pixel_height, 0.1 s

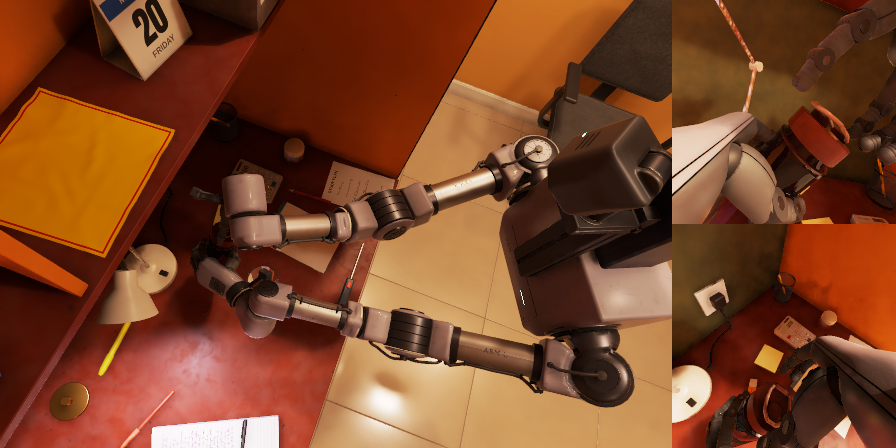R -127 871 363, -29 89 -35, 15 41 90, 77, tips 15 2 125, 25 94 126, 5 95 125, -15 95 122, -38 93 108. L -157 965 349, -11 51 85, 95 30 -6, 38, tips 16 -15 123, 22 -68 125, 5 -69 125, -13 -75 122, -35 -82 110. Base. Camera 1125, 13 91 40, 99 -14 0

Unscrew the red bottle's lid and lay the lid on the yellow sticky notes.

R224231235498505498504t500497500i500501500m500500500r500500500l500501499 L216244160500500500485t504465491i498522493m500513495r500505499l500500500 B500500500
